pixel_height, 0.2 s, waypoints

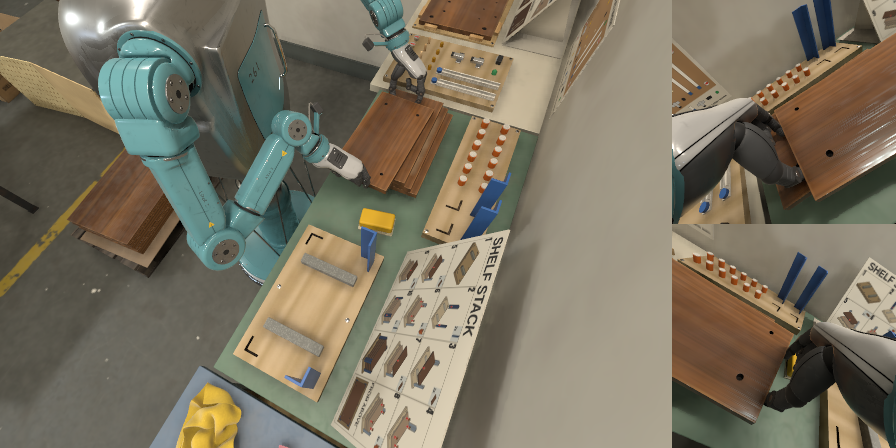R -5 716 490, 12 97 20, 86 0 -51, 40, tips 11 9 125, 13 86 126, 6 44 70. L 151 716 756, -12 97 -20, -87 0 50, 38, tips 12 -10 124, 14 -82 125, 6 -44 71. Base. Camera 808, -6 89 45, 100 6 0

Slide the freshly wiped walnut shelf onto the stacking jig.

R352174097501499500502t504498500i502500500m500500498 L403097097499501500501t503500500i502499501m500500497
